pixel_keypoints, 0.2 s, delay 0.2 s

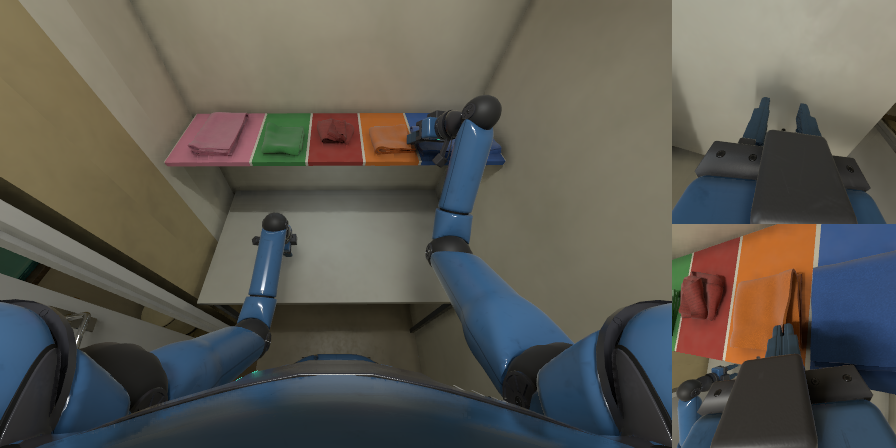R 237 -263 696, -35 -11 93, 94 -6 34, 3. L -188 99 896, 0 44 90, 3 90 -44, 40. Base. Head 0 54. Camera 1694, 0 -58 -81

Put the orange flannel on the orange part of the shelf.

R606353486570369487580371491 L446518500 B500500500
